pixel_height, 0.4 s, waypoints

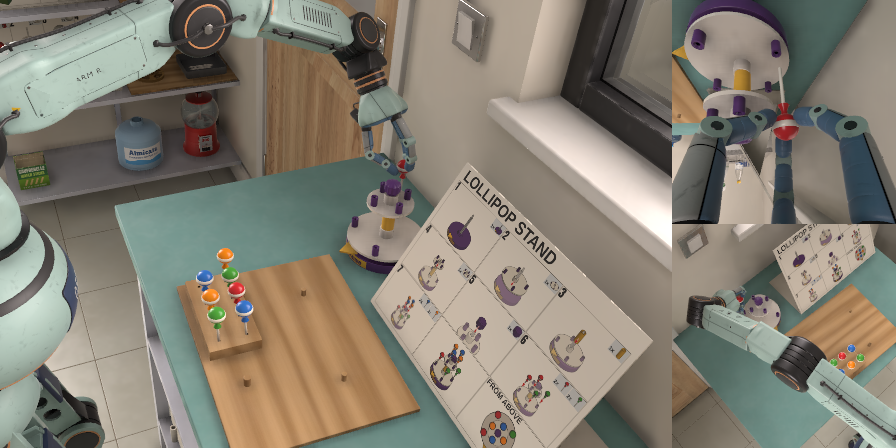R 174 757 1159, 42 79 -45, 91 -38 17, 21, tips 0 -17 145, 17 9 145, -17 9 146. Base. Camera 911, 4 61 79, 100 -6 0

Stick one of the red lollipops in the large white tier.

R401171140500500499485t500514493i481490489m519490489 B500500500
